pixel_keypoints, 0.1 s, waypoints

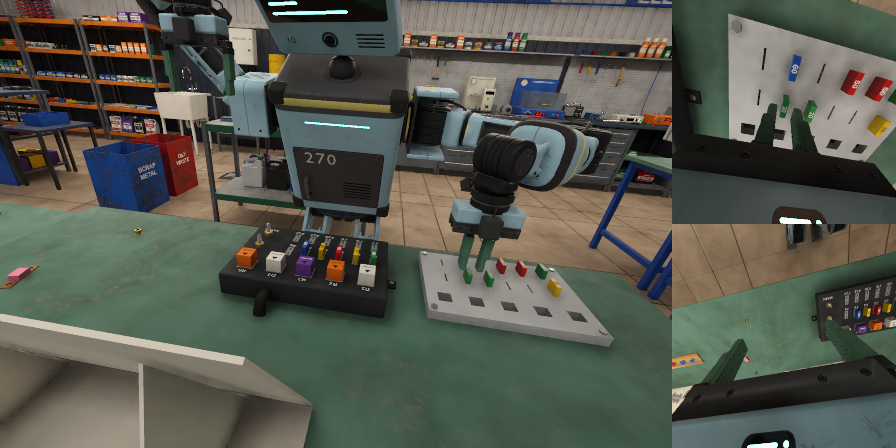R -273 -280 613, -6 90 44, 98 12 -12, 110. L 264 77 584, -5 90 44, 98 12 -13, 21. Base. Camera 371, 6 -90 -44

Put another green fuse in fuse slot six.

R357190500 L648490518642573517621569516 B500500500
